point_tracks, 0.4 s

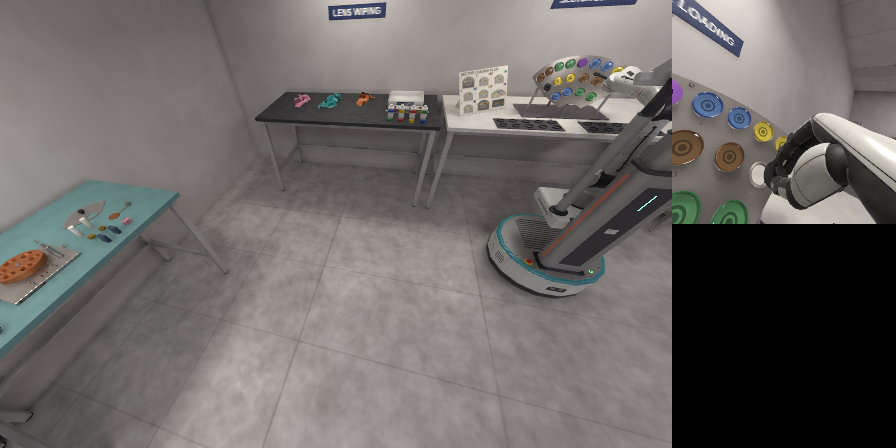R 1810 -904 1458, 50 1 87, 71 -58 -40, 13, tips 22 48 176, 34 83 178, 9 82 178, -14 61 79, -31 59 73. Base. Camera 1618, -6 -68 -73
0: (624.4, 73.4, 1.355)
1: (610.0, 86.3, 1.465)
2: (616.1, 82.1, 1.452)
3: (0.022, 0.048, 0.176)
4: (0.034, 0.083, 0.178)
5: (0.009, 0.082, 0.178)
6: (-0.014, 0.061, 0.079)
7: (-0.031, 0.059, 0.073)
base: (0.000, 0.000, 0.000)

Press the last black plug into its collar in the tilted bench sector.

0: (620.2, 73.9, 1.374)
1: (608.2, 84.8, 1.481)
2: (612.0, 82.2, 1.472)
3: (0.024, 0.073, 0.168)
4: (0.031, 0.069, 0.174)
5: (0.008, 0.070, 0.173)
7: (-0.030, 0.059, 0.073)
